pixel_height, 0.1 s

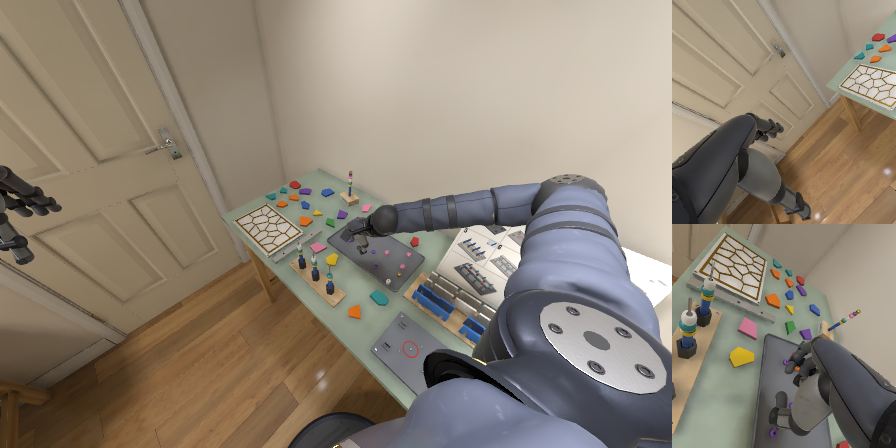R 66 558 484, 1 100 0, -43 0 90, 15, tips 17 26 106, 17 68 107, 7 43 74, -10 41 65, -21 39 60. L -441 232 235, 0 100 0, 51 0 -86, 96, tips 15 12 123, 21 -106 124, 4 -106 125, -13 -107 122, -28 -104 102. Base. Head -31 44. Camera 670, 0 69 73, 100 0 0

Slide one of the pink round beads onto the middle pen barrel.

R367245090500500500501t500500500i500500500m500500499r500499501l500500500 L035227439500500500500 B500500500 E501500
